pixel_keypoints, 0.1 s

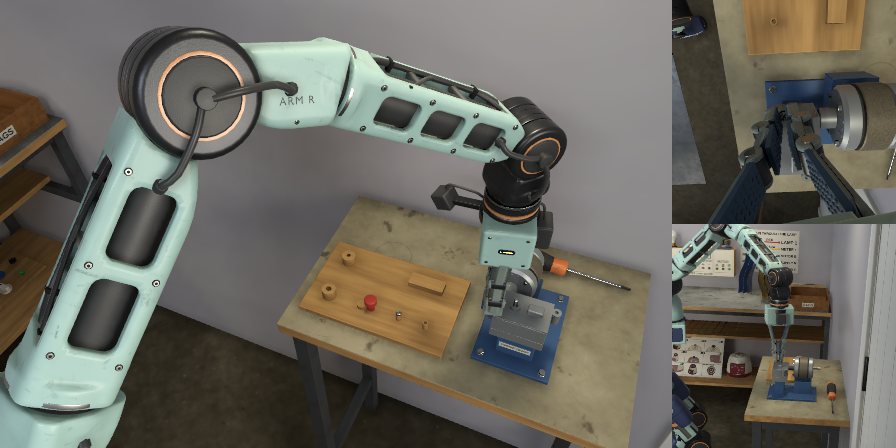R 221 105 799, 9 70 71, 22 -71 67, 7. Base. Camera 773, -8 -70 -71

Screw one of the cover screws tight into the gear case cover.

R666524500655619503657601496 B500500500
